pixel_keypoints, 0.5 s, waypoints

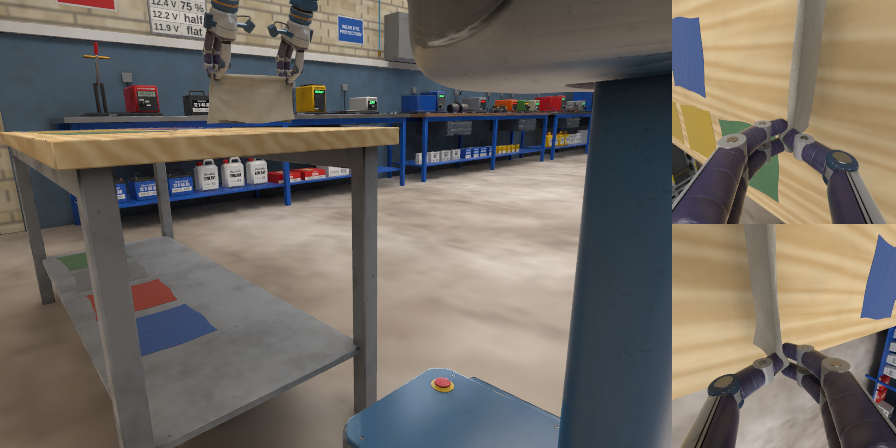R -134 -404 1146, -28 77 57, -58 -61 54, 0, tips 0 -8 145, 12 4 147, -12 3 146. L -294 -370 1018, -29 77 57, 58 61 -53, 0, tips 0 8 146, 12 -4 147, -12 -3 147. Camera 819, -2 -97 -24

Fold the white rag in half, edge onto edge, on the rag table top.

R455221514444284522441277520t500523487i500481489m500483490 L382205516374277526370270523t500475486i500522488m500518490
